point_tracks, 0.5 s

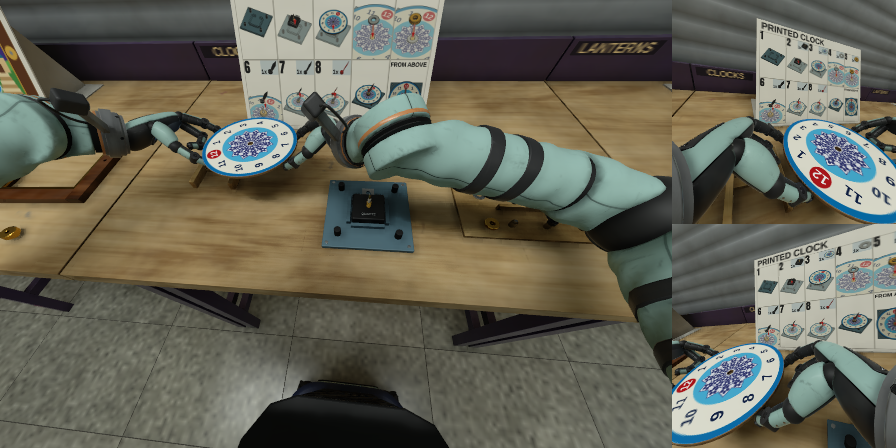R -70 -125 383, -79 26 55, 14 -80 59, 38, tips 13 2 104, 18 77 105, 4 28 70. L -219 -136 398, 83 37 41, -6 80 -59, 38, tips 12 -2 105, 18 -77 105, 5 -28 69. Base. Camera 334, -4 -55 -84
0: (352.8, 112.2, 0.317)
1: (289.7, 160.4, 0.366)
2: (298.1, 139.8, 0.400)
3: (0.013, 0.002, 0.104)
4: (0.018, 0.077, 0.105)
5: (0.004, 0.028, 0.070)
10: (130.1, 107.2, 0.349)
11: (205.2, 156.5, 0.381)
12: (217.8, 137.1, 0.415)
13: (0.012, -0.002, 0.105)
14: (0.018, -0.077, 0.105)
15: (0.005, -0.028, 0.069)
base: (0.000, 0.000, 0.000)

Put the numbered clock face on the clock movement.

0: (392.0, 119.7, 0.304)
1: (321.1, 169.0, 0.352)
2: (327.0, 147.0, 0.387)
3: (0.013, 0.002, 0.105)
4: (0.018, 0.076, 0.105)
10: (156.7, 114.7, 0.335)
11: (232.3, 165.3, 0.367)
12: (243.1, 144.4, 0.401)
13: (0.013, -0.002, 0.105)
14: (0.018, -0.076, 0.105)
15: (0.005, -0.028, 0.070)
